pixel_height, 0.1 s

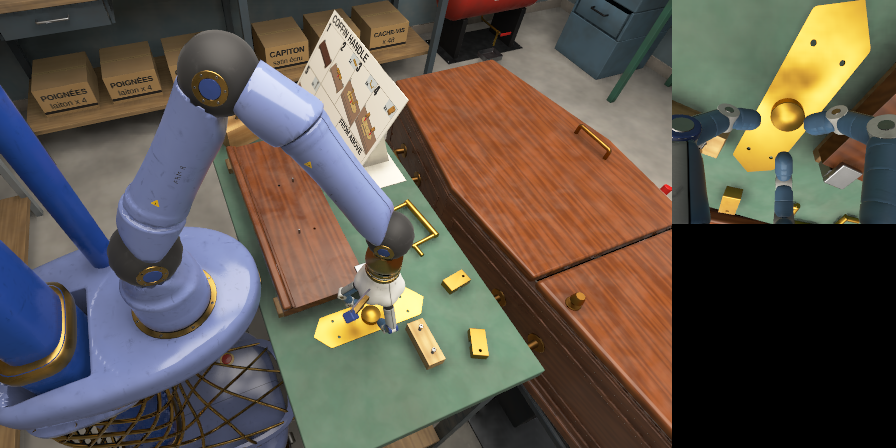R 95 768 379, 0 100 0, -38 0 92, 44, tips 0 -32 137, 25 14 132, -25 14 132. Base. Camera 809, 2 79 61, 100 -2 0

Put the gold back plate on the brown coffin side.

R371312022500500500505t500500496i503502501m497502501
